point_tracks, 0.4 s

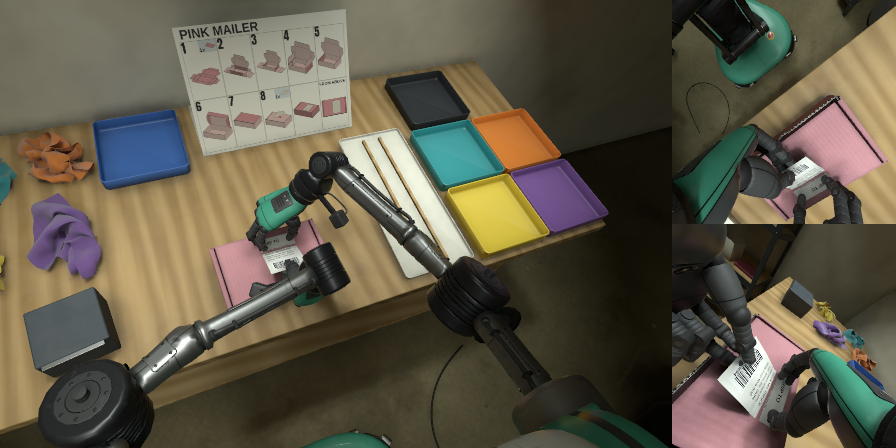R -127 34 881, -13 52 84, -91 27 -31, 43, tips 15 18 125, 24 76 125, 6 76 125, -10 40 66, -21 39 60. L -92 89 823, -39 -39 84, -11 -88 -46, 0, tips 16 -39 124, 25 -52 126, 7 -52 125, -10 -43 56, -22 -42 51. Base. Camera 1654, 13 -52 -84
0: (275.9, 207.7, 0.780)
1: (289.4, 234.7, 0.890)
2: (261.2, 242.9, 0.871)
3: (0.015, 0.018, 0.125)
4: (0.024, 0.076, 0.125)
5: (0.006, 0.076, 0.125)
6: (-0.010, 0.040, 0.066)
7: (-0.021, 0.039, 0.060)
10: (308.9, 299.9, 0.723)
11: (287.9, 263.2, 0.819)
12: (289.5, 271.5, 0.828)
13: (0.016, -0.039, 0.124)
14: (0.025, -0.052, 0.126)
15: (0.007, -0.052, 0.125)
16: (-0.010, -0.043, 0.056)
17: (-0.022, -0.042, 0.051)
base: (0.000, 0.000, 0.000)

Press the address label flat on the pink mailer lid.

0: (276.0, 208.1, 0.781)
1: (289.9, 235.0, 0.892)
2: (260.9, 243.4, 0.872)
3: (0.015, 0.017, 0.124)
5: (0.006, 0.078, 0.126)
10: (308.9, 299.8, 0.723)
11: (287.2, 259.8, 0.815)
12: (290.1, 274.6, 0.832)
13: (0.015, -0.031, 0.124)
14: (0.025, -0.063, 0.126)
15: (0.007, -0.064, 0.125)
16: (-0.010, -0.042, 0.058)
17: (-0.022, -0.041, 0.055)
